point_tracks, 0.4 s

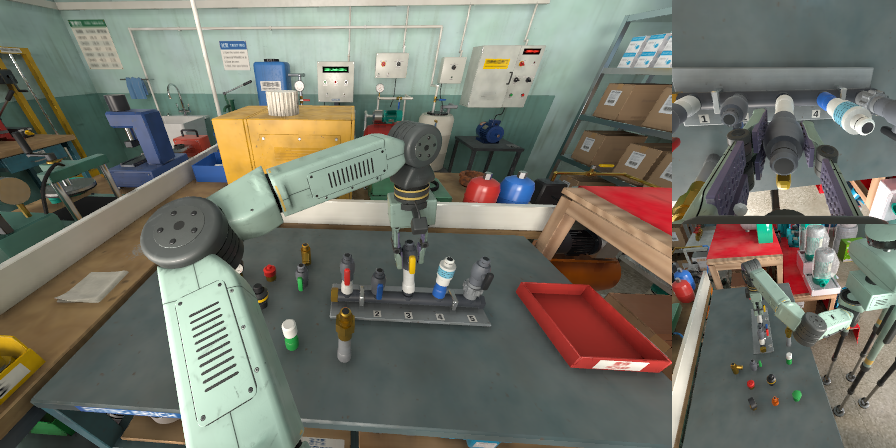R 162 70 541, 13 84 53, 99 -8 -12, 33. Base. Camera 515, 0 -84 -54
0: (409.7, 207.5, 0.478)
1: (396.0, 255.5, 0.544)
2: (420.7, 254.0, 0.538)
base: (0.000, 0.000, 0.000)

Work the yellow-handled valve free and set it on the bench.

0: (419.9, 208.1, 0.477)
1: (402.7, 255.4, 0.543)
2: (422.4, 255.4, 0.539)
